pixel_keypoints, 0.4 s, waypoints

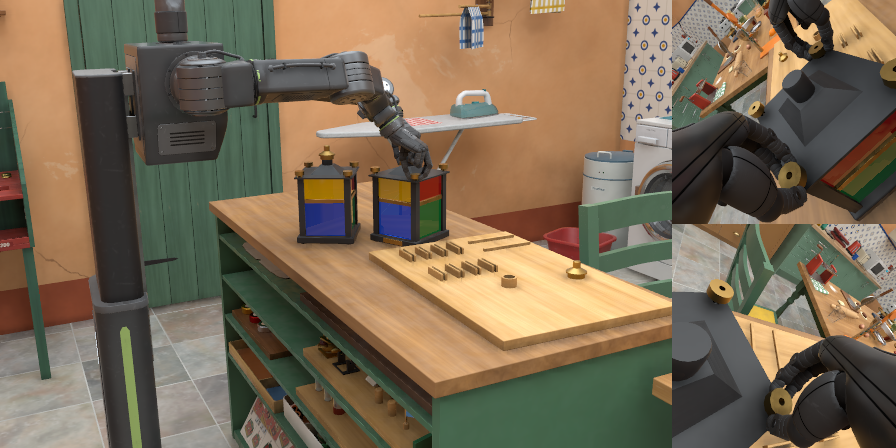R 194 -120 1866, 3 96 26, 97 4 -26, 16, tips 8 25 104, 20 53 105, 5 55 105, -8 35 47, -18 35 43. L 183 -168 2037, 3 97 26, -71 -16 69, 16, tips 14 -25 104, 19 -56 105, 5 -52 104, -8 -35 47, -18 -34 43. Base. Camera 572, -3 -96 -26

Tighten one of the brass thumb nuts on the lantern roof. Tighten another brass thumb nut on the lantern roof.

R577353500573425499582426501t510509498i499496498m500495498r500501499l500500500 L567339499564405497570407502t498492497i500505499m500502499r500500500l501501501 B500500500
